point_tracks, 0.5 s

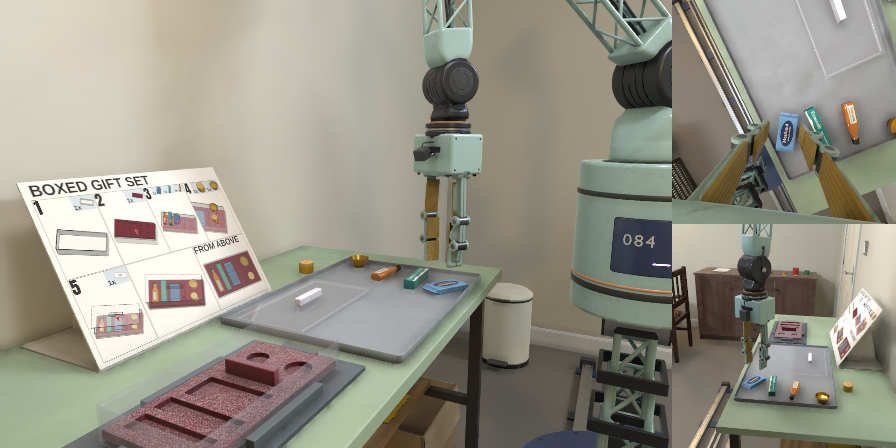R 222 58 1038, -1 99 16, -49 -14 86, 59. Base. Camera 328, -1 -99 -17
0: (444.2, 193.2, 1.019)
1: (454.9, 254.4, 1.004)
2: (429.4, 247.3, 1.072)
base: (0.000, 0.000, 0.000)

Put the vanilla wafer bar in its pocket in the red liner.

0: (445.6, 204.7, 1.034)
1: (456.7, 265.1, 1.021)
2: (431.6, 257.2, 1.089)
